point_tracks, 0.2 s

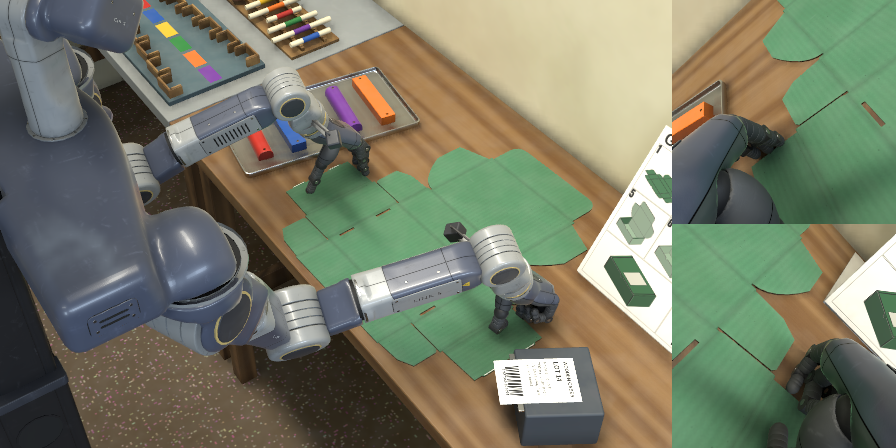R 280 158 1613, -10 78 62, 76 -35 55, 17, tips 17 25 107, 17 70 108, 6 44 74, -10 40 66, -22 39 60. L 4 -84 1838, -7 76 65, -81 33 -48, 96, tips 15 13 123, 21 -104 125, 4 -106 125, -13 -107 122, -28 -105 102. Base. Camera 1259, -3 -71 -70
0: (527.5, 265.8, 1.539)
1: (503.5, 327.3, 1.603)
2: (519.1, 318.0, 1.623)
3: (0.017, 0.025, 0.107)
4: (0.017, 0.070, 0.108)
5: (0.006, 0.044, 0.074)
6: (-0.010, 0.040, 0.066)
7: (-0.022, 0.039, 0.060)
10: (342.7, 121.9, 1.761)
11: (310.9, 186.5, 1.811)
12: (363.1, 167.0, 1.866)
13: (0.015, 0.013, 0.123)
14: (0.021, -0.104, 0.125)
15: (0.004, -0.106, 0.125)
16: (-0.013, -0.107, 0.122)
17: (-0.028, -0.105, 0.102)
base: (0.000, 0.000, 0.000)

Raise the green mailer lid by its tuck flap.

0: (517.2, 272.4, 1.531)
1: (493.3, 334.0, 1.595)
2: (508.9, 324.6, 1.615)
3: (0.016, 0.025, 0.106)
4: (0.017, 0.069, 0.108)
7: (-0.021, 0.039, 0.059)
10: (333.7, 126.6, 1.754)
11: (301.2, 191.0, 1.803)
12: (354.1, 172.0, 1.859)
14: (0.020, -0.107, 0.124)
15: (0.004, -0.104, 0.126)
